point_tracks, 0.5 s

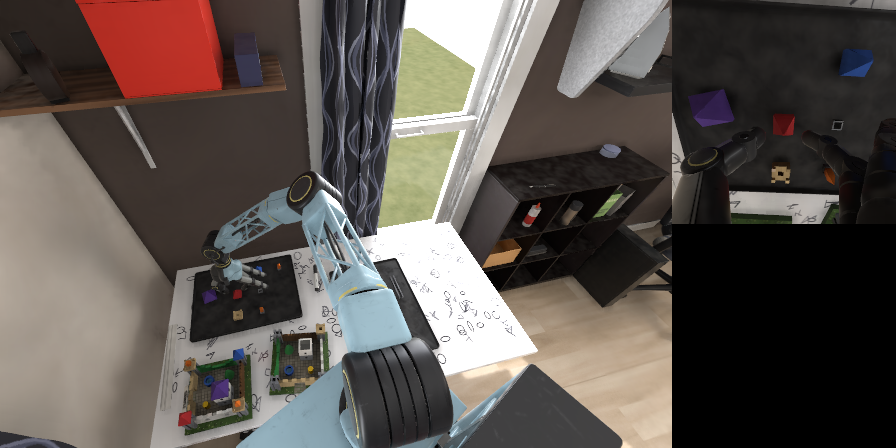R -421 268 1268, 0 70 72, 97 -18 17, 48, tips 0 -37 176, 30 122 159, 0 34 178, -30 124 157. Base. Camera 1166, 0 -69 -72
0: (226.4, 270.6, 1.182)
1: (225.5, 289.2, 1.262)
2: (242.2, 285.7, 1.274)
3: (0.000, -0.037, 0.176)
4: (0.030, 0.122, 0.159)
5: (0.000, 0.034, 0.178)
6: (-0.030, 0.124, 0.157)
base: (0.000, 0.000, 0.000)

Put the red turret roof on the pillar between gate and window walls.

0: (228.2, 274.7, 1.203)
1: (228.0, 292.5, 1.284)
2: (242.8, 289.4, 1.295)
3: (0.000, -0.035, 0.175)
4: (0.030, 0.124, 0.157)
5: (0.000, 0.032, 0.177)
